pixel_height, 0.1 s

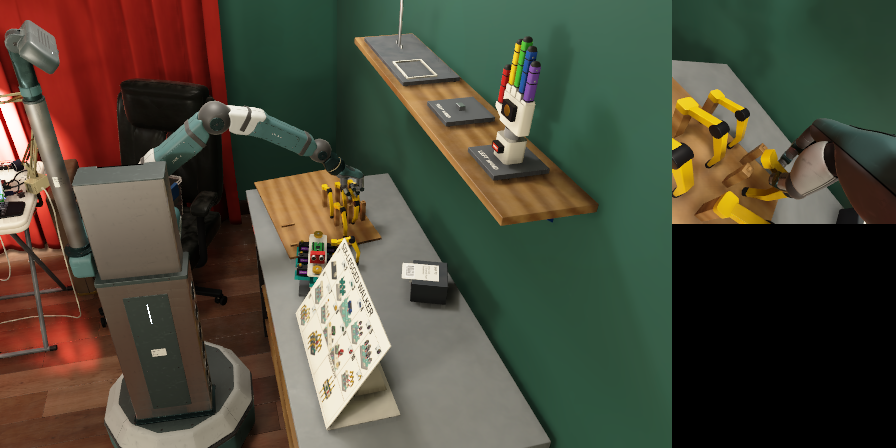R 63 1117 1740, 6 100 -5, 93 -4 36, 0, tips 15 36 124, 16 57 125, 7 44 70. Base. Camera 1258, 0 58 81, 100 0 0

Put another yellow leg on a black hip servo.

R352186177500500500501t504529486i506473486m500500498 B500500500
